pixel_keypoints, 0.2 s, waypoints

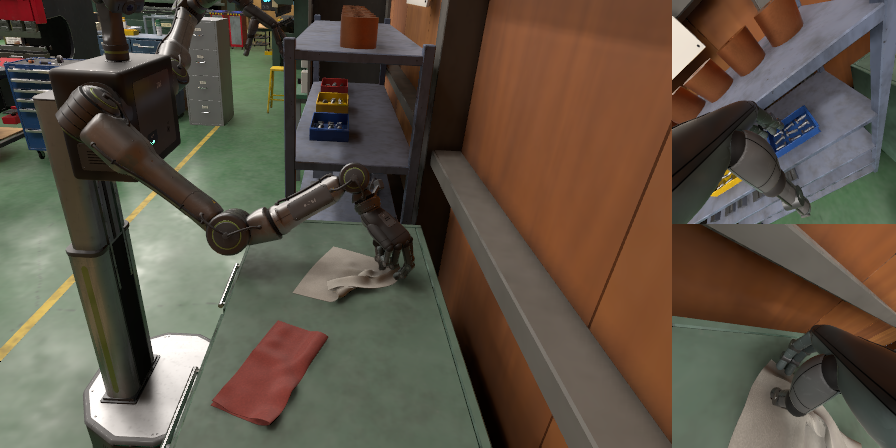R 137 111 1106, -3 88 47, 79 31 -53, 30, tips 18 33 147, 28 81 149, 8 81 149, -11 48 76, -26 47 69. L -257 -621 1596, -5 88 47, -100 -5 0, 114, tips 18 13 147, 25 -124 148, 5 -125 149, -15 -125 145, -33 -123 122. Camera 1707, 5 -88 -47

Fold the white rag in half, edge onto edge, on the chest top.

R558507502548565498558572508t501513497i499492498m499493498r500500497l501501496 L428190499410243499447246499t500500500m500500500
